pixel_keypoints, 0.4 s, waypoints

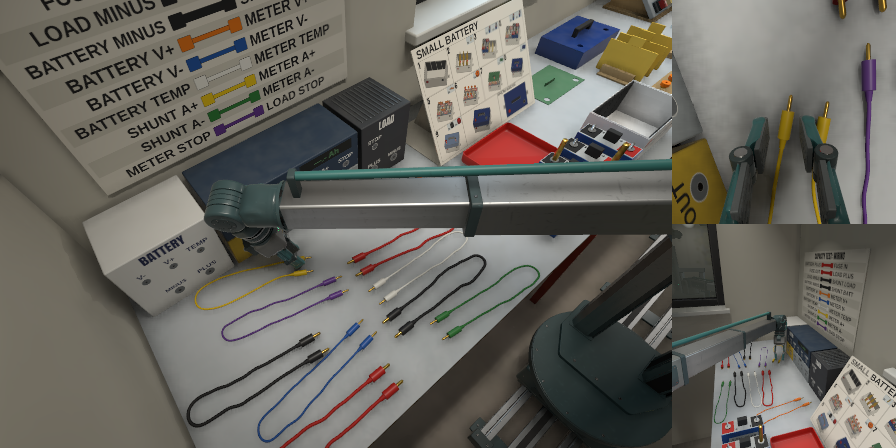R -93 69 802, 41 44 80, 37 73 -58, 29. Base. Camera 700, -6 -60 -80

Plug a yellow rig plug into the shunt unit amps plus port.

R428515509457543497460554518
